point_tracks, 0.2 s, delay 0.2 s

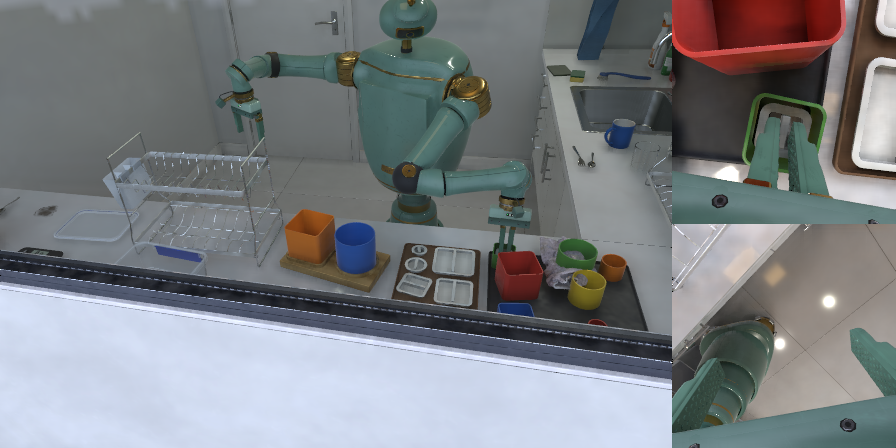R -293 -313 1760, 7 82 57, -71 -36 60, 110. L 485 70 1469, -3 95 30, -94 -13 31, 9. Base. Camera 994, -7 -82 -57
0: (243.6, 98.7, 1.691)
1: (261.5, 137.0, 1.721)
2: (238.4, 127.3, 1.799)
10: (509.7, 207.1, 1.433)
11: (498.7, 246.6, 1.473)
12: (509.4, 248.0, 1.464)
base: (0.000, 0.000, 0.000)

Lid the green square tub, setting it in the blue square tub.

0: (243.7, 98.7, 1.691)
1: (261.5, 136.9, 1.721)
2: (238.4, 127.3, 1.799)
10: (510.1, 200.8, 1.421)
11: (497.5, 240.5, 1.463)
12: (511.3, 242.4, 1.452)
